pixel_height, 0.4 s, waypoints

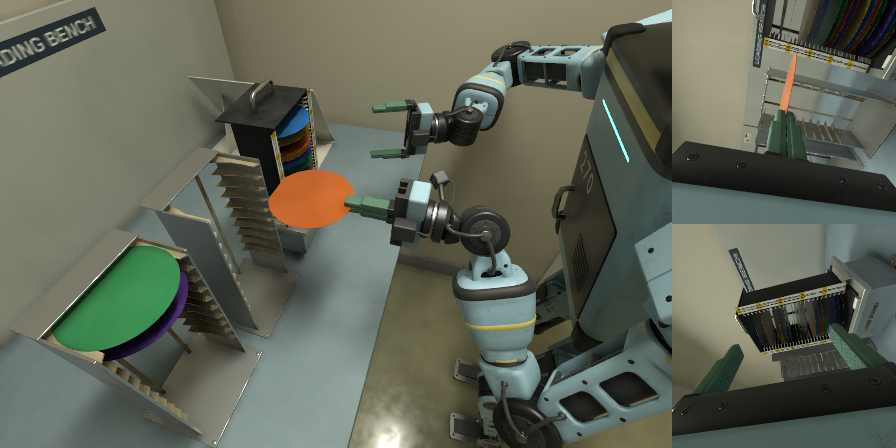R 77 434 695, -100 0 -6, 0 100 1, 110. L 10 393 412, -95 0 32, 0 100 0, 0. Base. Camera 694, -3 73 68, 100 4 0

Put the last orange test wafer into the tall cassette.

R376132260 L366147310500500500500
